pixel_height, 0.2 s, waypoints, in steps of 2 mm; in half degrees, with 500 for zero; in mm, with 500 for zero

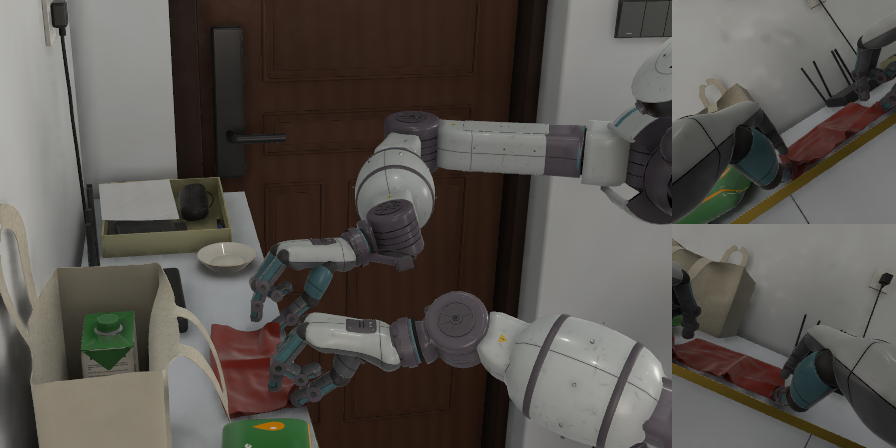R -96 692 1324, -52 79 -32, -80 -59 -15, 6, tips 21 39 154, 24 77 155, 9 54 93. L -55 694 1116, -59 81 5, 81 59 1, 6, tips 23 -39 153, 24 -77 155, 9 -54 93. Camera 1679, 1 37 93, 100 -1 0

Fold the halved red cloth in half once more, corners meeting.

R271314494500500500502t500498500i499502500m500500500 L293388492500500500511t497510502i500497500m500500500
